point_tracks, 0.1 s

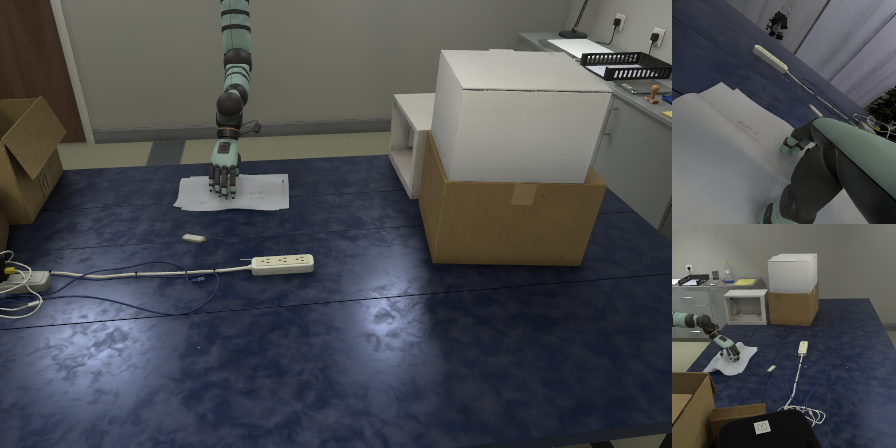R -303 -110 1565, -2 84 54, -4 54 -84, 75, tips 15 3 125, 24 91 126, 5 97 125, -15 91 122, -37 91 108. Base. Camera 1019, 2 -84 -55
0: (228.6, 148.3, 1.500)
1: (235.3, 177.9, 1.605)
2: (228.8, 193.6, 1.525)
3: (0.015, 0.003, 0.125)
4: (0.024, 0.091, 0.126)
5: (0.005, 0.097, 0.125)
6: (-0.015, 0.091, 0.122)
7: (-0.037, 0.091, 0.108)
base: (0.000, 0.000, 0.000)

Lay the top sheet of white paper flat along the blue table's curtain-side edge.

0: (229.0, 148.5, 1.505)
1: (235.5, 178.7, 1.607)
2: (229.5, 193.0, 1.534)
3: (0.016, 0.010, 0.125)
4: (0.024, 0.089, 0.126)
5: (0.005, 0.095, 0.125)
7: (-0.037, 0.090, 0.109)
